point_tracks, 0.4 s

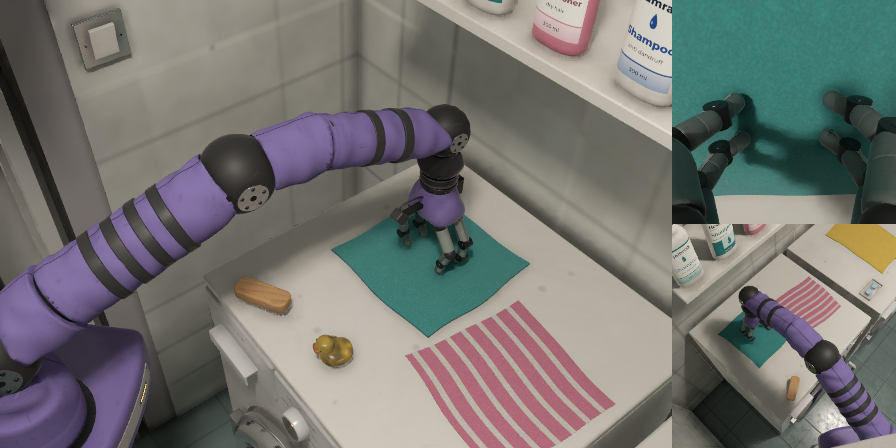R 162 41 1257, 2 71 71, -62 -55 56, 62, tips 18 -39 147, 18 39 147, -18 39 147, -18 -39 147. Camera 941, -2 -71 -71
0: (435.8, 195.6, 1.172)
1: (447.2, 261.3, 1.234)
2: (413.8, 234.0, 1.280)
3: (0.018, -0.039, 0.147)
4: (0.018, 0.039, 0.147)
5: (-0.018, 0.039, 0.147)
6: (-0.018, -0.039, 0.147)

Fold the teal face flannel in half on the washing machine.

0: (435.2, 200.1, 1.179)
1: (446.7, 265.4, 1.241)
2: (413.2, 237.9, 1.287)
